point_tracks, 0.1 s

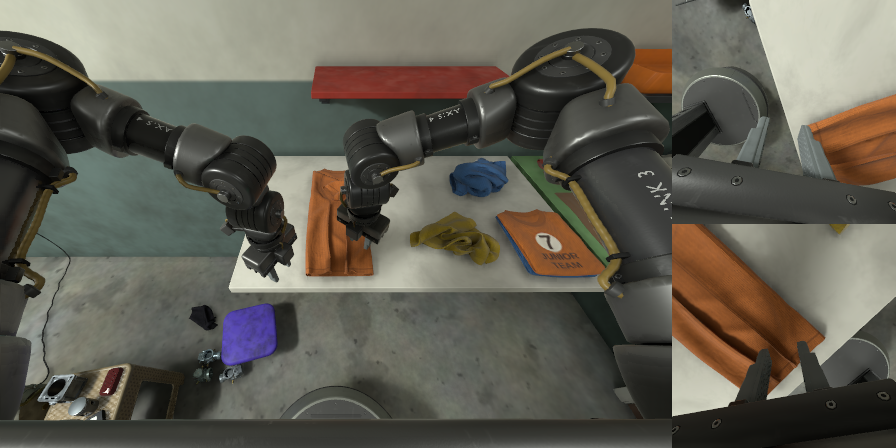R 63 41 616, 4 52 85, 81 49 -33, 32. L -132 107 565, 1 63 78, 49 -68 54, 36. Base. Head 0 49. Camera 1392, 0 -66 -75
0: (362.2, 212.9, 0.514)
1: (351.0, 233.8, 0.625)
2: (368.0, 244.2, 0.607)
10: (267.5, 238.8, 0.472)
11: (286.3, 259.3, 0.580)
12: (271.6, 277.8, 0.550)
base: (0.000, 0.000, 0.000)
head: (-0.002, 0.850)

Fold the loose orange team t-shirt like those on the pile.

0: (364.5, 216.1, 0.516)
1: (353.8, 236.0, 0.628)
2: (369.0, 248.6, 0.607)
10: (273.3, 237.4, 0.480)
11: (289.9, 257.2, 0.589)
12: (278.1, 275.2, 0.559)
